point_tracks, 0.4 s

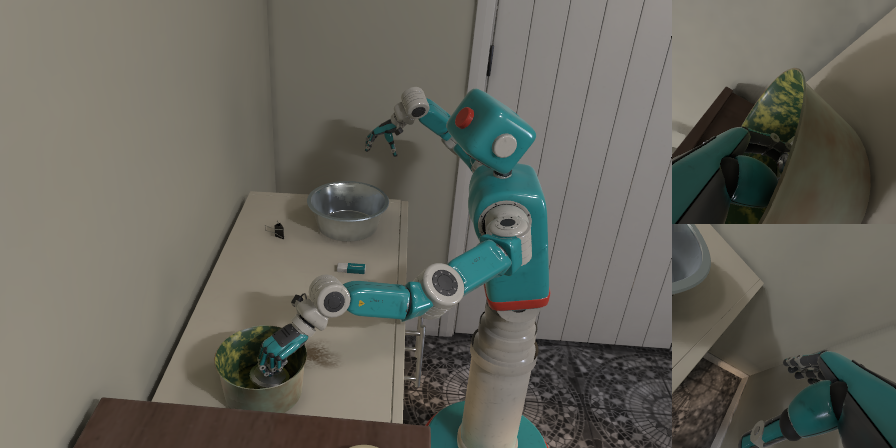R 118 -190 1673, -1 86 52, -90 -23 37, 63, tips 10 -8 81, 14 69 82, 3 70 83, -8 70 80, -19 69 68. L -109 248 1087, -19 89 41, 83 -8 56, 4, tips 11 -22 81, 17 -38 82, 5 -35 81, -7 -28 37, -15 -27 33. Camera 812, 1 -86 -52
0: (382.3, 106.5, 1.611)
1: (395.1, 153.3, 1.658)
2: (365.5, 147.2, 1.689)
3: (0.010, -0.008, 0.081)
4: (0.014, 0.069, 0.082)
5: (0.003, 0.070, 0.083)
6: (-0.008, 0.070, 0.080)
7: (-0.019, 0.069, 0.068)
10: (281.7, 310.0, 1.038)
11: (277.0, 367.7, 1.094)
12: (264.3, 370.7, 1.080)
13: (0.011, -0.022, 0.081)
14: (0.017, -0.038, 0.082)
15: (0.005, -0.035, 0.081)
16: (-0.007, -0.028, 0.037)
17: (-0.015, -0.027, 0.033)

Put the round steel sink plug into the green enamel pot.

0: (382.3, 106.6, 1.611)
1: (395.0, 153.3, 1.658)
2: (365.5, 147.2, 1.689)
10: (281.4, 311.2, 1.039)
11: (276.2, 368.9, 1.094)
12: (265.8, 371.4, 1.083)
13: (0.006, -0.041, 0.072)
14: (0.013, -0.028, 0.078)
15: (0.003, -0.025, 0.076)
16: (-0.007, -0.029, 0.037)
17: (-0.014, -0.027, 0.033)
